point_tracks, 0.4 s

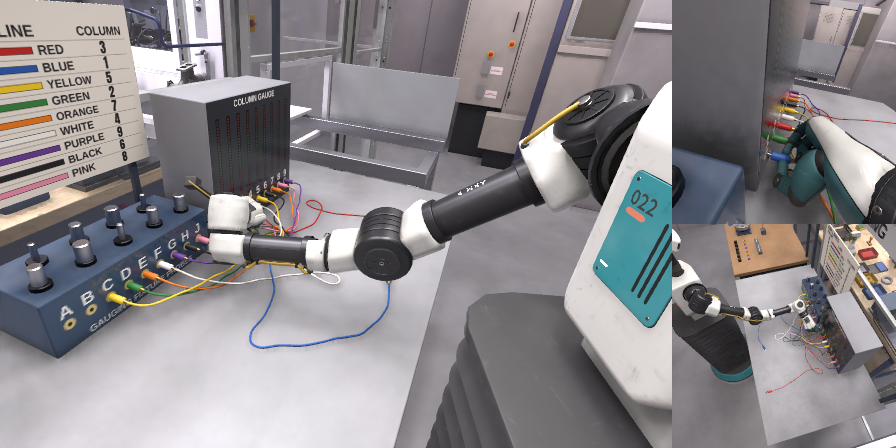R -251 5 936, -42 51 75, 46 -60 66, 2, tips 18 34 106, 19 57 107, 7 45 63, -10 43 56, -22 42 51. Base. Camera 515, 8 -87 -48
0: (245.6, 198.2, 0.846)
1: (231.0, 227.8, 0.929)
2: (236.6, 222.5, 0.943)
3: (0.018, 0.034, 0.106)
4: (0.019, 0.057, 0.107)
5: (0.007, 0.045, 0.063)
6: (-0.010, 0.043, 0.056)
7: (-0.022, 0.042, 0.051)
base: (0.000, 0.000, 0.000)

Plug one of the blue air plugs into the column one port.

0: (243.8, 197.6, 0.845)
1: (229.6, 227.0, 0.928)
2: (234.8, 222.2, 0.941)
3: (0.018, 0.041, 0.103)
4: (0.020, 0.050, 0.104)
5: (0.007, 0.046, 0.063)
6: (-0.010, 0.044, 0.055)
